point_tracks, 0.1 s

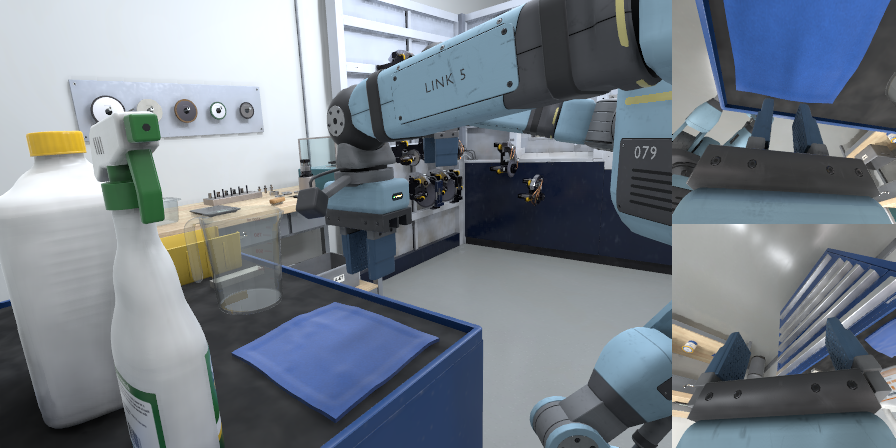R 203 -129 762, 8 97 21, -3 22 -98, 94. L 42 49 483, 8 97 21, -68 -10 72, 27. Camera 244, -8 -97 -21
0: (437.4, 93.2, 0.736)
1: (432.3, 155.8, 0.818)
2: (445.9, 158.8, 0.706)
10: (362.3, 165.3, 0.457)
11: (355.4, 259.5, 0.499)
12: (383.6, 265.8, 0.466)

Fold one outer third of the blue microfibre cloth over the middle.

0: (437.6, 93.0, 0.736)
1: (432.4, 155.7, 0.817)
2: (446.1, 158.7, 0.706)
10: (360.0, 168.5, 0.464)
11: (352.5, 261.0, 0.506)
12: (380.5, 267.5, 0.473)
